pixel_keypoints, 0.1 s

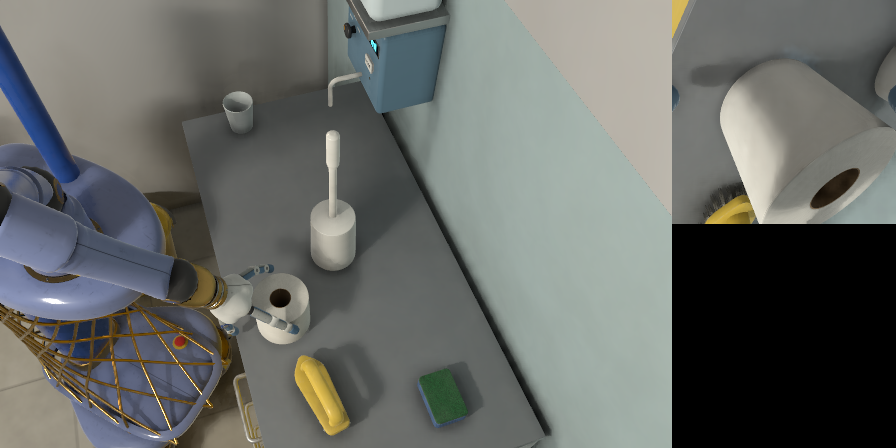R -142 168 1198, 49 30 82, 78 -56 -26, 142, tips 0 -82 147, 71 41 147, -71 41 146. Camera 1161, 0 -56 -83

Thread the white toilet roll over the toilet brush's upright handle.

R392608504400658503461593503t500500500i499499500m500500500
